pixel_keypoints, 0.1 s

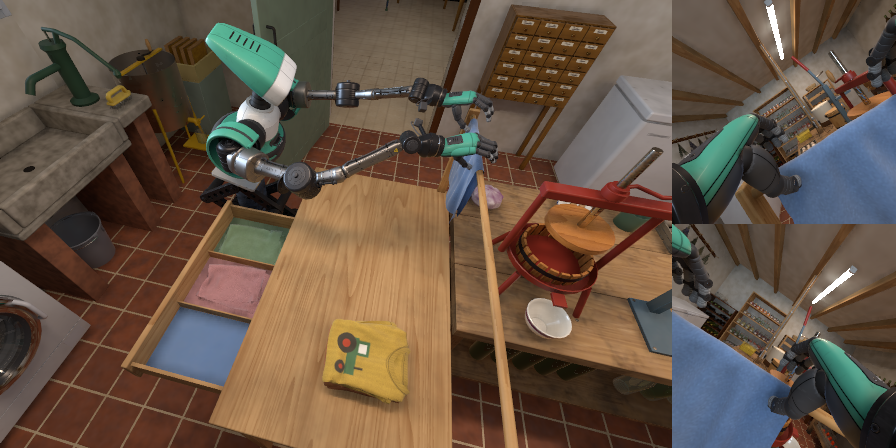R 416 -186 897, 71 48 52, 70 -40 -60, 50, tips 15 15 125, 21 79 126, 4 79 125, -13 80 122, -28 82 109. L 467 -333 1017, 65 67 35, -67 30 68, 54, tips 15 -10 124, 21 -79 125, 4 -79 125, -12 -80 121, -28 -82 109. Base. Camera 1732, 5 -64 -76

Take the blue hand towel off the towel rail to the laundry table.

R621366501629414503655393498t500500500i500500500r500500500l500499500 L621305502630356499649342506t500497500i500501500m500500500r500500500l500500500 B500500500
